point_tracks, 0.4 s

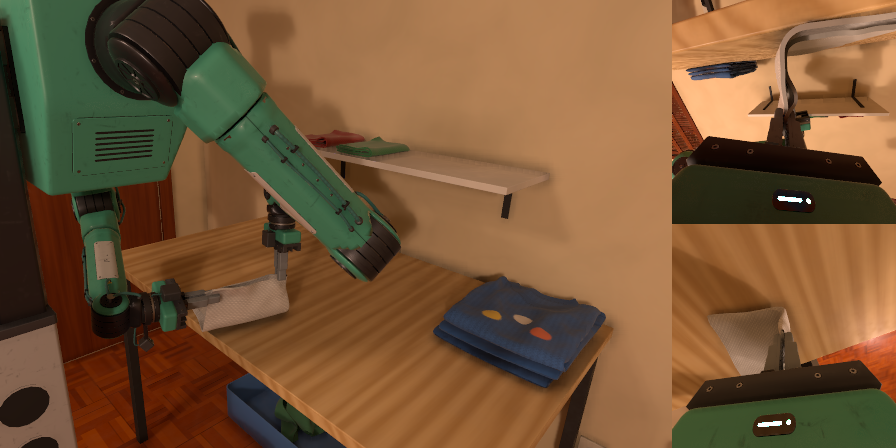R -136 124 1100, -6 97 23, 55 22 -80, 4. L -277 163 1012, 83 -9 55, -50 -56 66, 5. Base. Camera 584, 4 -95 -32
0: (281.1, 226.0, 1.073)
1: (277.2, 272.0, 1.110)
2: (281.6, 275.0, 1.091)
10: (156.4, 305.5, 0.946)
11: (210.5, 291.7, 1.020)
12: (214.0, 299.1, 1.003)
base: (0.000, 0.000, 0.000)

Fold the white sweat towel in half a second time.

0: (275.7, 220.7, 1.091)
1: (273.2, 266.7, 1.125)
2: (277.0, 269.1, 1.107)
10: (153.4, 299.6, 0.960)
11: (207.1, 287.9, 1.034)
12: (210.3, 292.0, 1.017)
